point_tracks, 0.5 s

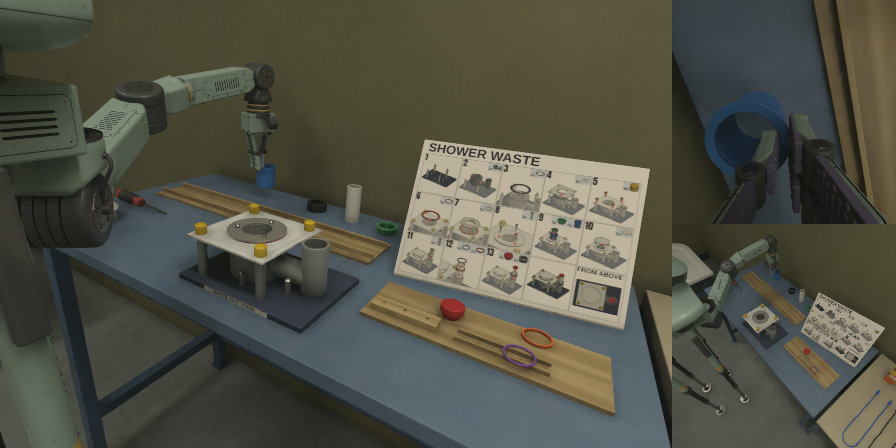R -234 -183 1184, -7 93 37, -72 21 -66, 7. Base. Camera 1252, 7 -93 -37
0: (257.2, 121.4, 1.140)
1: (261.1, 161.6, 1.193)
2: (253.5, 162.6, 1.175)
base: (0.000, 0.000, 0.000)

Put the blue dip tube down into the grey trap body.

0: (257.5, 121.3, 1.139)
1: (260.4, 161.7, 1.190)
2: (254.8, 162.4, 1.177)
base: (-0.001, -0.066, 0.000)
